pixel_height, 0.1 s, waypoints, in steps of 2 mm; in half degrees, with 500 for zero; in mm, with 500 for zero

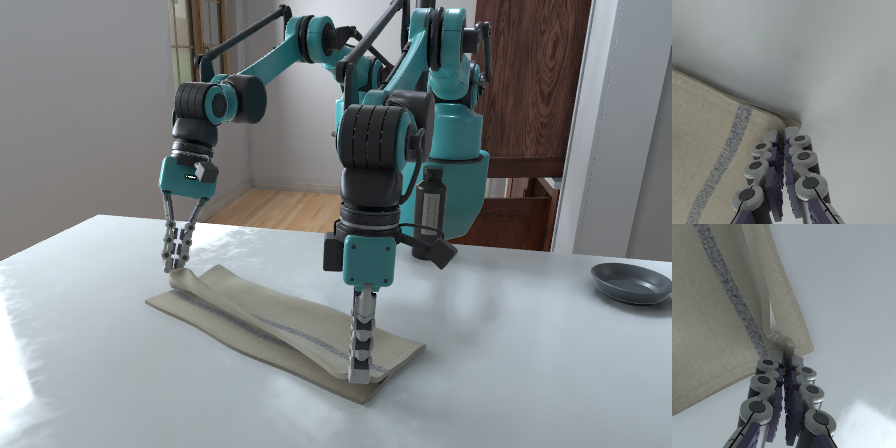R -251 324 748, -15 93 -34, -91 -26 -31, 2. L 34 340 501, -3 100 -7, 0 -7 -100, 2. Camera 1374, 1 32 95, 100 -2 0

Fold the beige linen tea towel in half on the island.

R172261525500501500512 L359365516499499500513
